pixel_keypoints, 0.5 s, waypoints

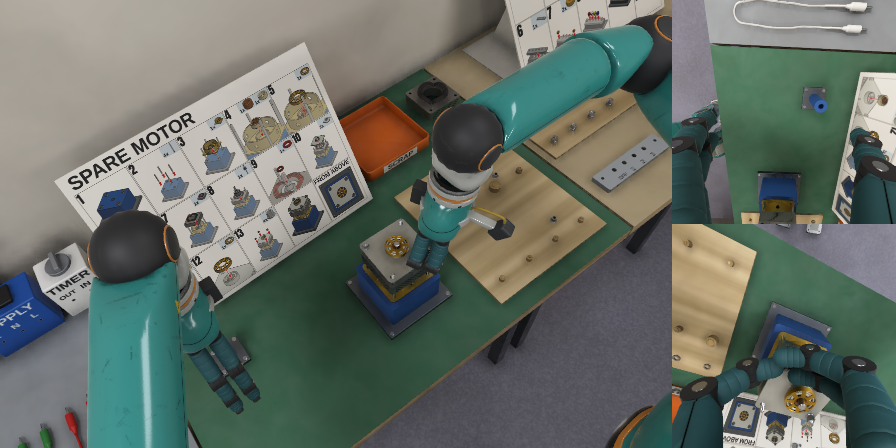R 137 40 746, 0 55 84, -48 74 -48, 0, tips 0 -9 130, 12 -1 126, -12 11 132. L -149 154 652, 11 56 82, -56 -65 52, 126, tips 0 76 146, 12 -74 147, -12 -74 147. Base. Camera 778, -11 -56 -82

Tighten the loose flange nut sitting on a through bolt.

R609470498599536497590550499t500500500i500501500m500501500 L345623500356624498406754502t500500500i500500500m500500500 B500500500
